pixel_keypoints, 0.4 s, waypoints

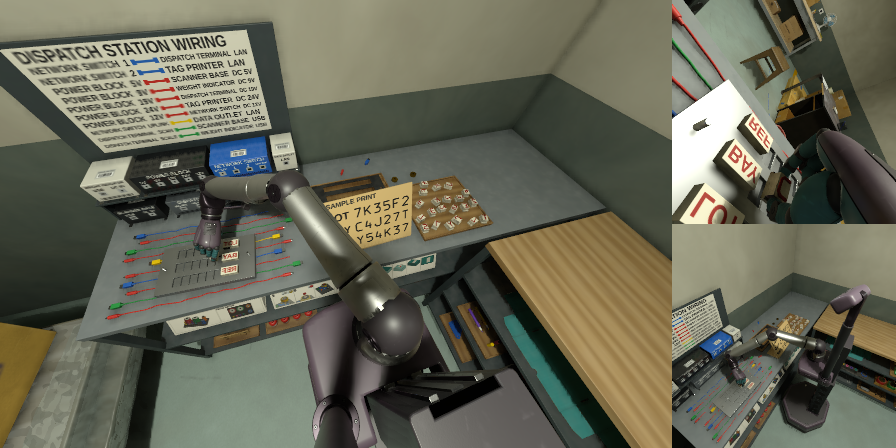R -429 107 788, -36 68 64, 22 73 -65, 12, tips 15 29 124, 15 66 125, 6 45 63, -10 43 56, -22 42 51. Base. Camera 772, 0 -56 -83

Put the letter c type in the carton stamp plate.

R379511502380540497378547507t502515496i502484495r500500500l500500500 B500500500
